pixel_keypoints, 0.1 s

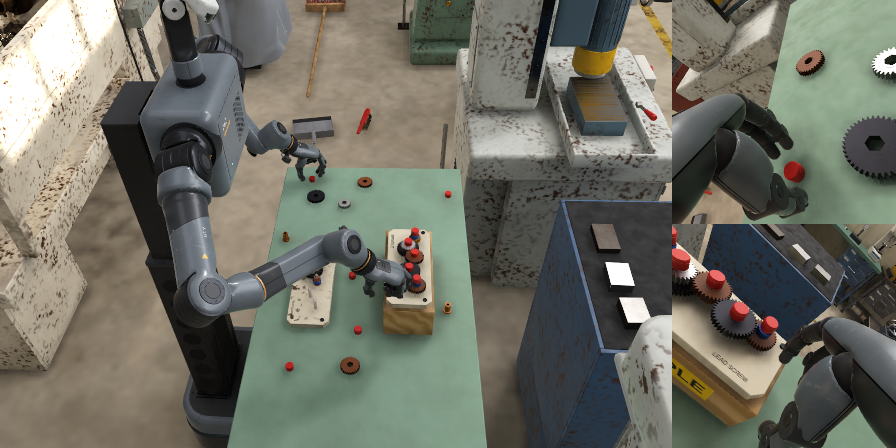R 130 170 1525, 5 71 70, 100 -6 -1, 43, tips 17 6 120, 27 87 121, 6 44 75, -13 40 67. L -82 -168 2075, 6 71 70, -91 33 -26, 43, tips 17 -15 124, 26 -74 125, 6 -74 125, -13 -40 67. Base. Camera 1358, -5 -71 -70

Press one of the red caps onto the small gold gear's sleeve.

R551552500537601500565599500t500500500i500500500m500500500r500500500 L472386504468432505482425504t500499499i500502500m500502499r500500499 B500500500
